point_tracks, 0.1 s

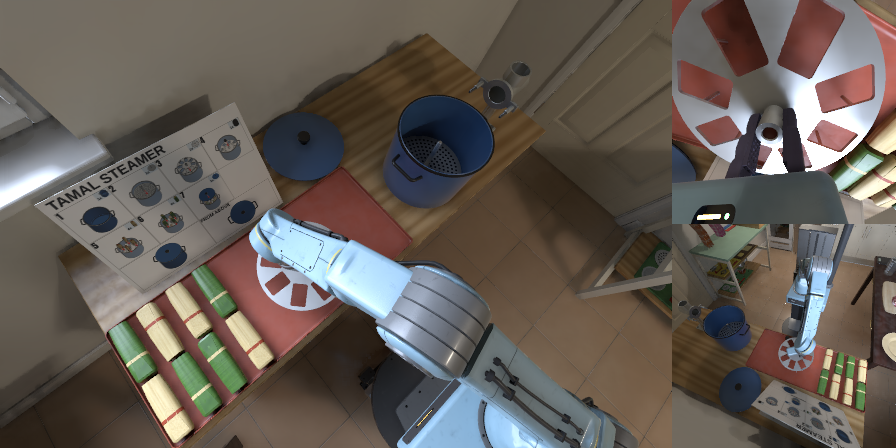R -83 101 759, 12 41 90, -24 89 -37, 23. Base. Camera 1655, 8 -37 -93
0: (287.2, 248.2, 0.650)
1: (302.9, 256.8, 0.767)
2: (297.7, 274.0, 0.750)
base: (0.000, 0.000, 0.000)

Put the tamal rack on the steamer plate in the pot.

0: (287.0, 247.1, 0.642)
1: (301.5, 260.4, 0.754)
2: (299.0, 268.5, 0.747)
